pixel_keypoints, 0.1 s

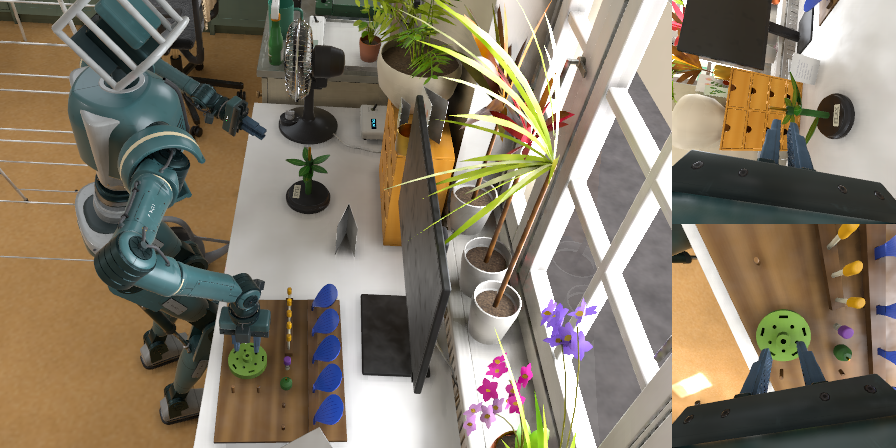R -212 289 1511, -6 70 71, 100 8 1, 35. L -222 -269 1883, 83 54 -13, -26 59 77, 11. Base. Camera 2111, 6 -70 -71

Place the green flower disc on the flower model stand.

R409638504 B500500500
